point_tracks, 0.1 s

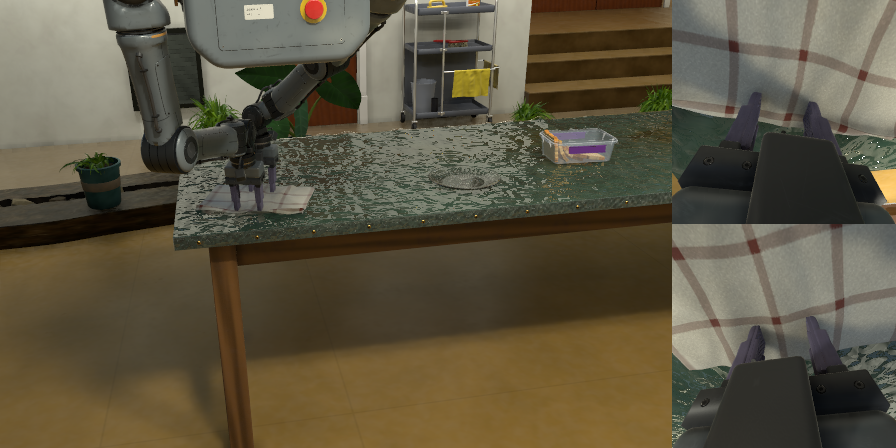R -213 -107 1969, 2 93 36, -99 -4 15, 52. L -235 -51 1835, 4 87 50, 99 4 -15, 52. Base. Camera 679, -3 -92 -39
0: (258.6, 145.4, 1.925)
1: (273.2, 186.2, 1.963)
2: (249.1, 185.5, 1.974)
10: (242.8, 163.5, 1.775)
11: (260.8, 204.6, 1.829)
12: (234.7, 203.7, 1.840)
base: (0.000, 0.000, 0.000)

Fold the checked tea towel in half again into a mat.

0: (258.9, 146.1, 1.925)
1: (273.5, 186.9, 1.963)
2: (249.5, 186.2, 1.974)
10: (242.8, 164.5, 1.775)
11: (260.8, 205.5, 1.829)
12: (234.7, 204.6, 1.840)
